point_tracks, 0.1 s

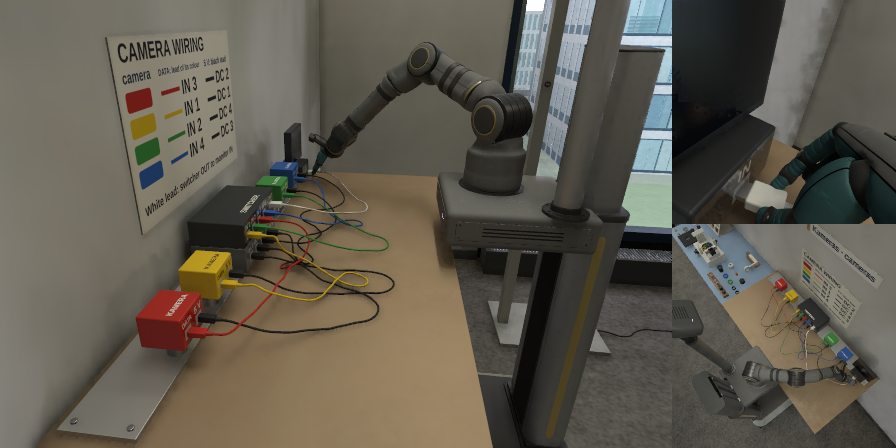R -72 -179 1525, -51 75 43, 8 -45 89, 7, tips 12 26 104, 14 52 105, 5 37 52. Base. Camera 495, 1 -91 -41
0: (331.4, 139.4, 1.474)
1: (312.8, 170.6, 1.514)
2: (313.8, 167.9, 1.537)
3: (0.012, 0.026, 0.104)
4: (0.014, 0.052, 0.105)
5: (0.005, 0.037, 0.052)
base: (0.000, 0.000, 0.000)

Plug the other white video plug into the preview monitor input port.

0: (331.3, 139.5, 1.474)
1: (312.7, 170.4, 1.516)
2: (313.5, 168.4, 1.534)
3: (0.016, 0.045, 0.097)
4: (0.017, 0.031, 0.096)
5: (0.005, 0.038, 0.052)
